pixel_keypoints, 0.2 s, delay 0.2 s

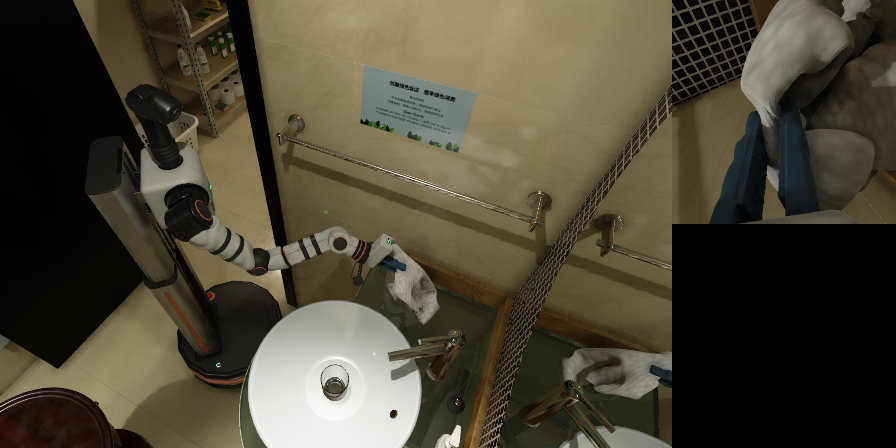R 194 141 1174, 88 44 16, -39 51 77, 14. Camera 1180, 0 -64 -77

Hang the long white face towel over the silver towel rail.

R519545554552568553549572544
